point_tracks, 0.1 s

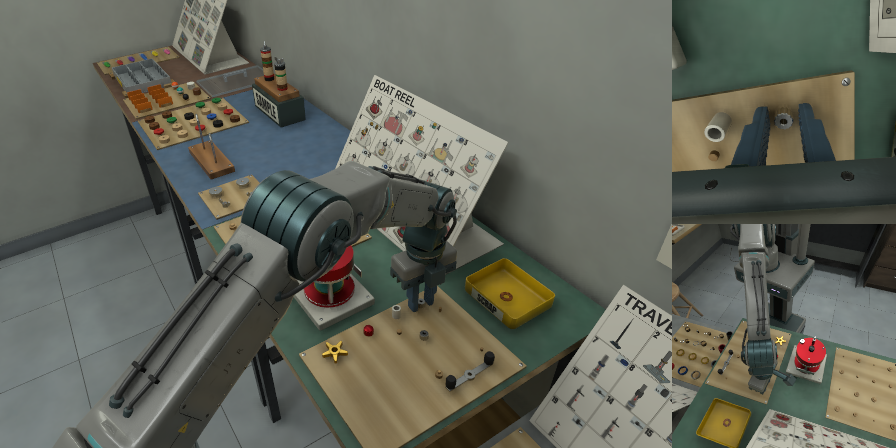R 161 146 978, 5 80 60, 90 -30 33, 25. Camera 731, -5 -79 -61
0: (423.5, 251.7, 0.906)
1: (410.0, 304.2, 0.971)
2: (429.9, 295.9, 0.986)

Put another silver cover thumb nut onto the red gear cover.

0: (423.5, 252.6, 0.908)
1: (409.9, 305.0, 0.972)
2: (429.8, 296.8, 0.987)
